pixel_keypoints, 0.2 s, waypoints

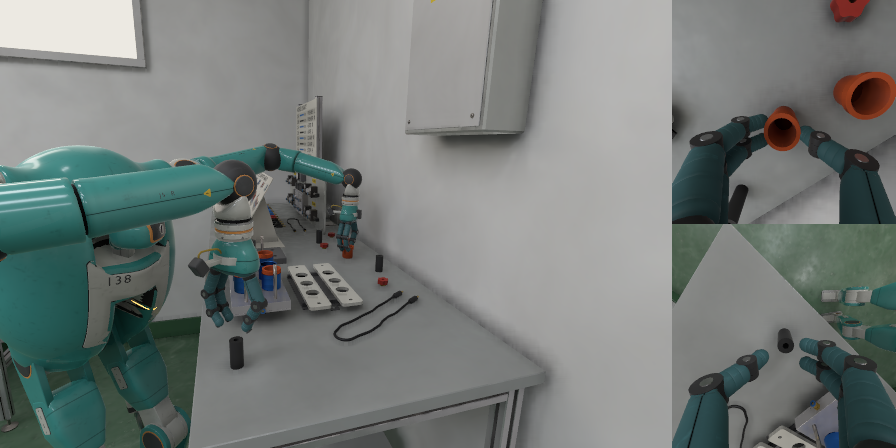R -173 163 606, -6 97 24, -89 -16 43, 33, tips 0 -25 145, 12 25 147, -12 25 147. L 43 77 1244, -4 98 20, 47 -16 87, 31, tips 0 24 144, 12 -25 146, -12 -24 145. Base. Camera 390, 2 -98 -22

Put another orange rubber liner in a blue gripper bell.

R398541500410646502388635498t500500500i500500500m500500499 L513481499512530489510531510t500477491i500521493m500518494 B500500500
